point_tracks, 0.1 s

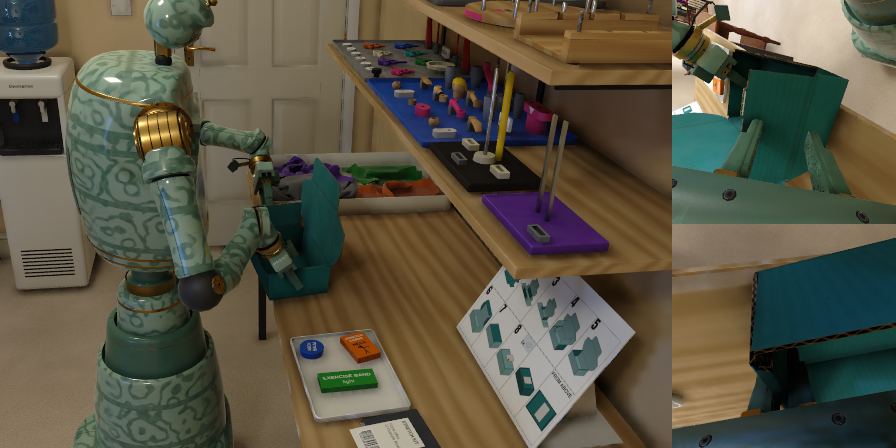R -99 150 1775, 44 72 54, -33 -42 84, 9. L -189 -42 1952, 19 91 -37, -22 41 88, 45. Base. Camera 1689, 4 -90 -43
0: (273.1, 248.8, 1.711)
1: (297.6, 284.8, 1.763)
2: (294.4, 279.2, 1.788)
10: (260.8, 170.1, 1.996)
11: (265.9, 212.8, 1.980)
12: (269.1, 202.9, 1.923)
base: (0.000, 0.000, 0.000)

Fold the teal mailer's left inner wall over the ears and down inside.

0: (273.1, 250.6, 1.712)
1: (296.8, 285.8, 1.768)
2: (294.5, 281.8, 1.785)
10: (265.4, 176.1, 2.005)
11: (270.8, 219.7, 1.993)
12: (275.5, 206.2, 1.922)
